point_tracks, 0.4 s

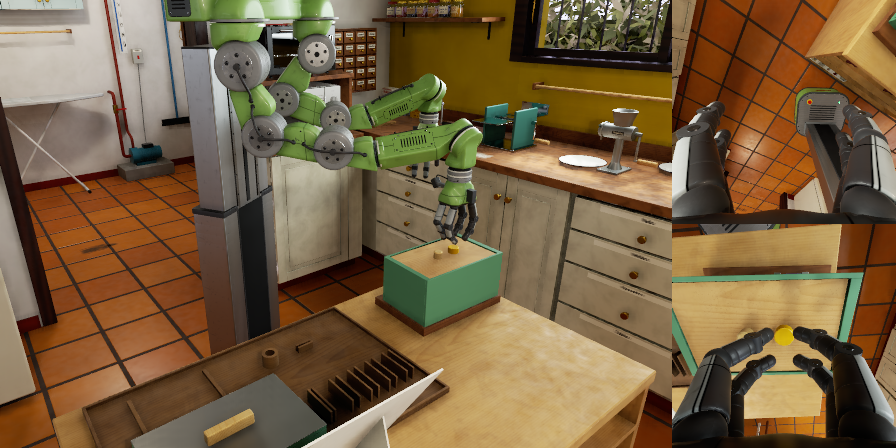R 306 29 1324, 2 93 38, 82 -22 52, 21, tips 18 -18 146, 18 18 147, -18 18 146, -18 -18 146. L 295 -185 1686, 1 93 38, -40 35 -85, 126, tips 18 74 147, 18 -74 147, -18 -74 147, -18 74 147. Base. Camera 725, -1 -93 -38
0: (457.0, 189.9, 1.279)
1: (448.0, 236.1, 1.314)
2: (459.1, 232.3, 1.335)
3: (0.018, -0.018, 0.146)
4: (0.018, 0.018, 0.147)
5: (-0.018, 0.018, 0.146)
6: (-0.018, -0.018, 0.146)
10: (427.0, 130.4, 1.641)
11: (419.1, 172.7, 1.625)
12: (430.5, 161.2, 1.748)
13: (0.018, 0.074, 0.147)
14: (0.018, -0.074, 0.147)
15: (-0.018, -0.074, 0.147)
16: (-0.018, 0.074, 0.147)
base: (0.000, 0.000, 0.000)

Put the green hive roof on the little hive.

0: (456.0, 189.6, 1.275)
1: (445.6, 236.3, 1.308)
2: (459.2, 231.9, 1.333)
3: (0.018, -0.024, 0.146)
4: (0.018, 0.024, 0.147)
5: (-0.018, 0.024, 0.146)
6: (-0.018, -0.024, 0.146)
10: (427.1, 130.4, 1.641)
11: (419.2, 172.7, 1.625)
12: (430.5, 161.2, 1.748)
